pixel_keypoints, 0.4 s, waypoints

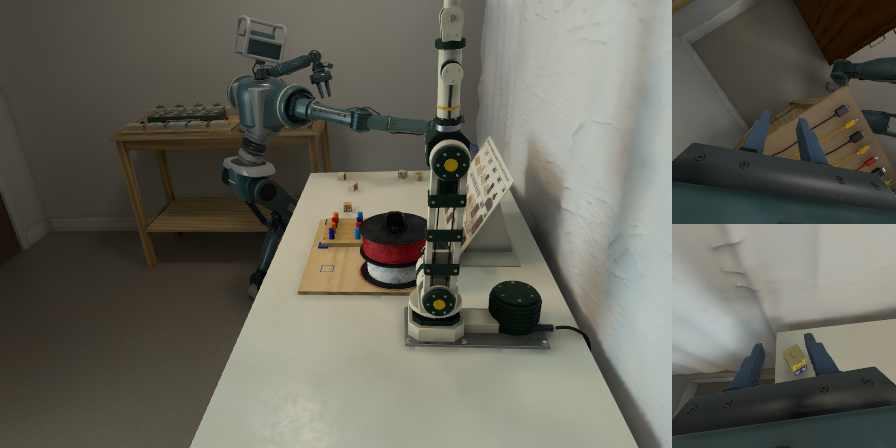R 584 -306 2124, 89 41 19, 0 43 -90, 56. L -54 -690 2751, 28 95 17, -78 32 -54, 36. Base. Camera 786, -6 -90 -44

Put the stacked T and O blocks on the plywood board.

R615398515637413514640422515 L483274500485308500493306500 B500500500
